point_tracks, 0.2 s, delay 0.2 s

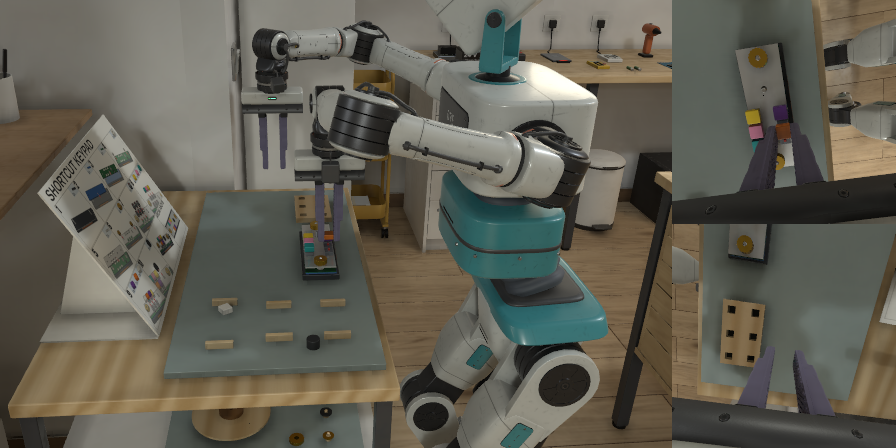R -138 -137 1525, -1 91 42, -100 2 -8, 26. L -14 19 1329, -1 91 42, 100 -2 8, 18. Base. Camera 653, 1 -91 -42
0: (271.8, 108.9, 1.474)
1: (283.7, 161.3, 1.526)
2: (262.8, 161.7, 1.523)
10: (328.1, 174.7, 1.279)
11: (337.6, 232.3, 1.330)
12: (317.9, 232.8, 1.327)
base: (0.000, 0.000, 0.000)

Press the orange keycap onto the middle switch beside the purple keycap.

0: (271.7, 109.0, 1.474)
1: (283.7, 161.4, 1.526)
2: (262.8, 161.8, 1.523)
10: (327.6, 180.1, 1.284)
11: (335.7, 237.4, 1.335)
12: (318.8, 237.8, 1.333)
